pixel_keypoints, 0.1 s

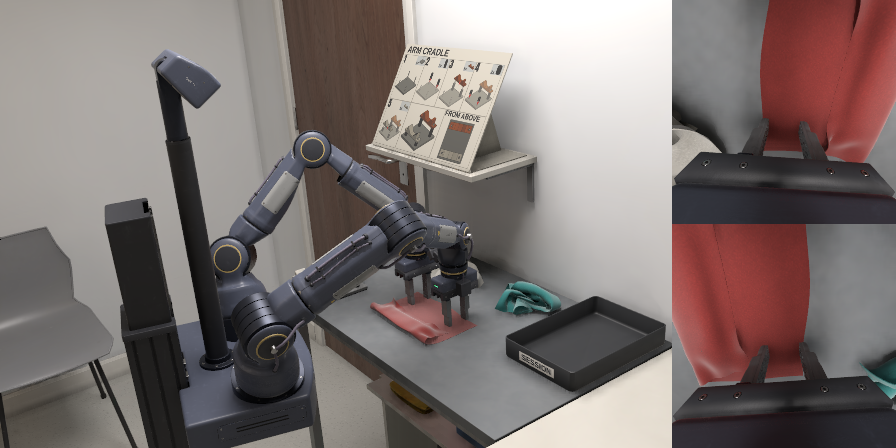R 299 233 1846, 11 93 36, 85 -27 46, 42. L 221 193 1974, 11 93 35, -85 27 -46, 42. Base. Camera 913, -11 -93 -35

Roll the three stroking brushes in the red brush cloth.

R616574500610645501627634499 L578546500573612501590603499
